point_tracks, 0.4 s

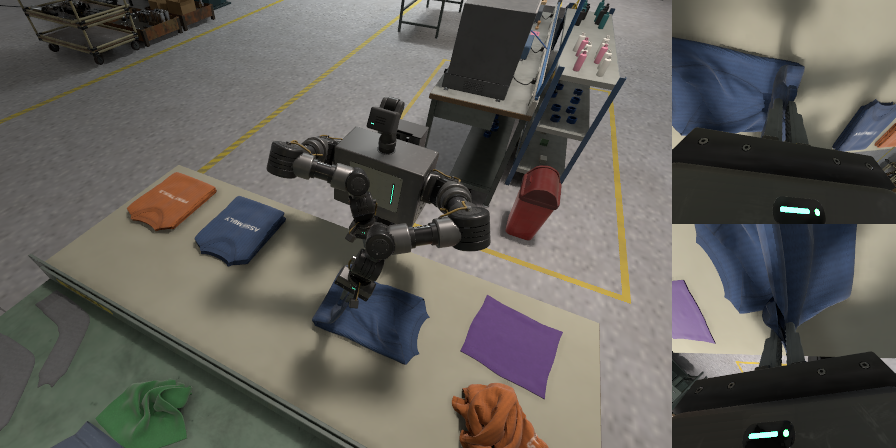R 124 94 1262, 20 75 63, -88 -13 45, 8. L 32 232 1124, -27 58 77, -87 -49 7, 6. Base. Camera 2016, 2 -70 -72
0: (364.7, 224.0, 1.187)
1: (373.3, 249.8, 1.256)
2: (366.1, 248.5, 1.268)
10: (356.8, 278.8, 1.031)
11: (341.4, 293.8, 1.125)
12: (348.5, 298.0, 1.123)
base: (0.000, 0.000, 0.000)

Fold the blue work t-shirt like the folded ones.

0: (377.4, 237.8, 1.207)
1: (388.2, 262.8, 1.270)
2: (381.1, 261.9, 1.283)
10: (379.0, 297.5, 1.042)
11: (359.1, 308.5, 1.135)
12: (365.7, 312.9, 1.135)
